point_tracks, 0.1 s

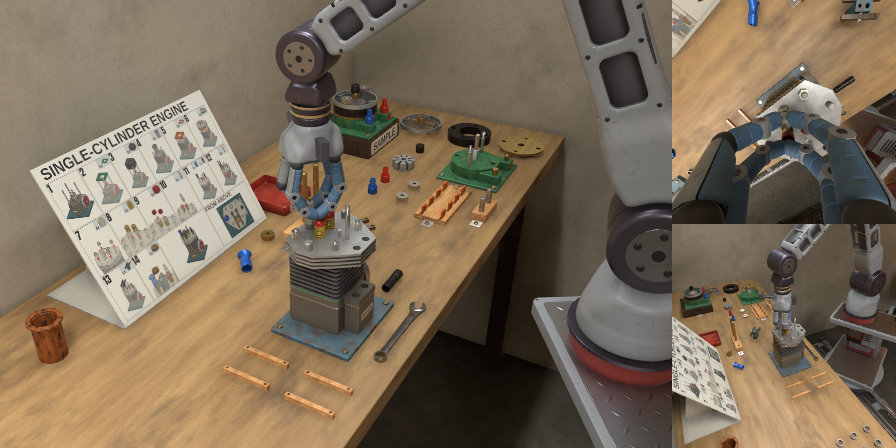R -37 -26 1094, 0 86 52, 92 -21 34, 2, tips 18 -8 144, 18 10 145, -18 5 143, -18 -4 142. Base. Camera 761, 0 -86 -52
0: (310.2, 136.5, 1.031)
1: (304.9, 207.7, 1.090)
2: (318.0, 205.0, 1.097)
3: (0.018, -0.008, 0.144)
4: (0.018, 0.010, 0.145)
5: (-0.018, 0.005, 0.143)
6: (-0.018, -0.004, 0.142)
base: (0.000, 0.000, 0.000)

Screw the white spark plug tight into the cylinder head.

0: (308.0, 136.6, 1.028)
1: (303.1, 207.1, 1.088)
2: (315.7, 206.1, 1.091)
3: (0.019, 0.027, 0.117)
4: (0.018, -0.040, 0.099)
5: (-0.018, -0.039, 0.101)
6: (-0.018, 0.039, 0.102)
base: (0.000, 0.000, -0.001)
